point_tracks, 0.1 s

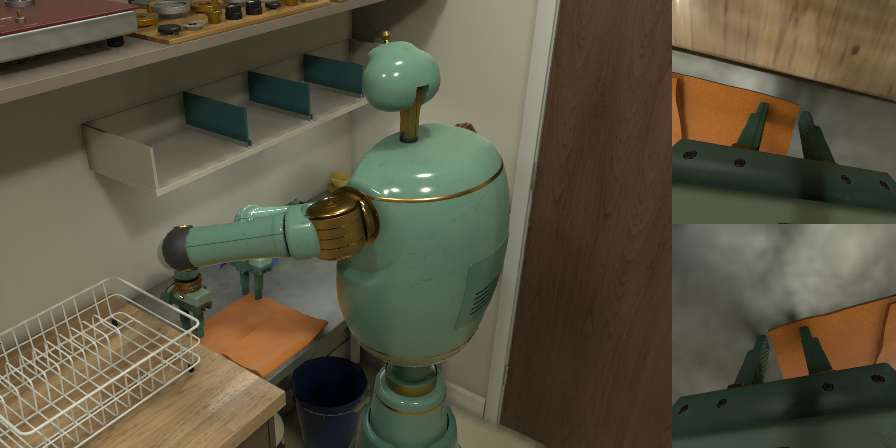R -231 188 1843, -3 94 34, 79 23 -57, 38. L -361 269 1698, 1 92 38, -79 -23 57, 38. Base. Camera 1919, -1 -88 -48
0: (250.2, 251.0, 1.803)
1: (243.4, 288.5, 1.860)
2: (258.7, 294.5, 1.827)
10: (187.6, 287.2, 1.652)
11: (184.6, 325.7, 1.714)
12: (199.9, 333.0, 1.681)
base: (0.000, 0.000, 0.000)

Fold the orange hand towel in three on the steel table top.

0: (250.3, 251.4, 1.802)
1: (244.2, 289.1, 1.858)
2: (258.1, 294.6, 1.827)
10: (187.9, 287.4, 1.652)
11: (185.8, 326.2, 1.713)
12: (199.2, 332.7, 1.683)
